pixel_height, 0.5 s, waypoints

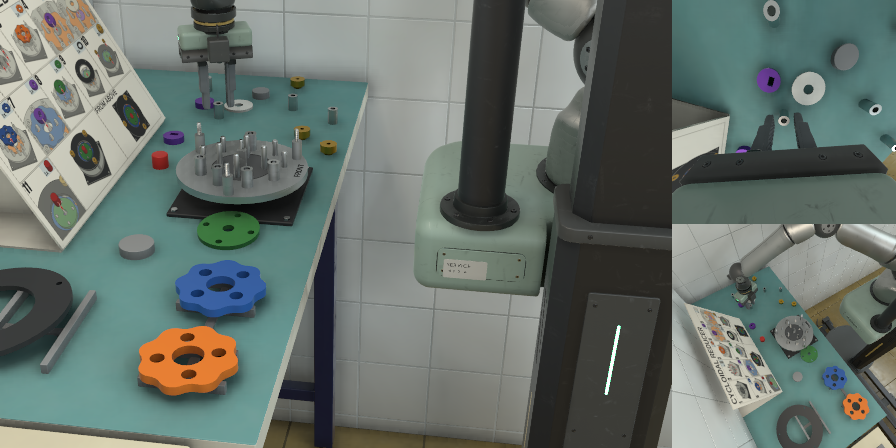R -185 582 1446, 0 100 0, 97 0 25, 28. Camera 614, 0 49 87, 100 -1 0

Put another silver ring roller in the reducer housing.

R217104022500500500472
